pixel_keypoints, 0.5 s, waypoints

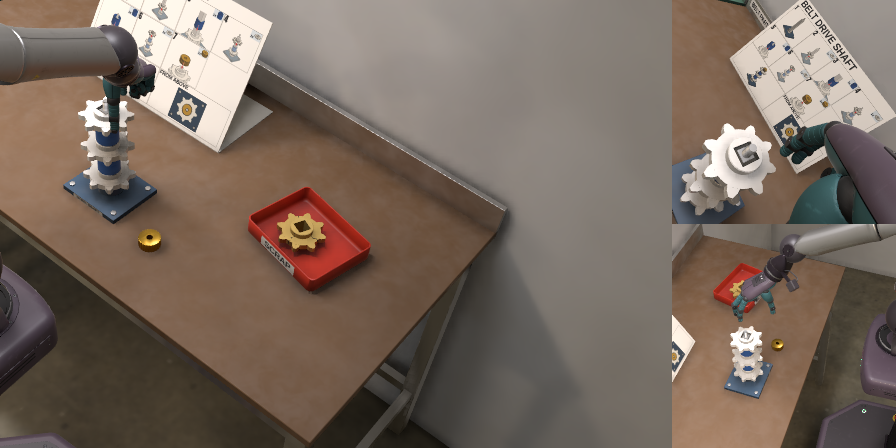R -380 -207 1567, -16 67 72, 7 -72 69, 84, tips 15 -3 125, 23 96 125, 6 97 125, -10 40 66, -22 39 59. Camera 1320, 15 -67 -73

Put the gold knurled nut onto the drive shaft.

R309308489313414495306361486t500506499i500493500m500492500r500501500l500500500
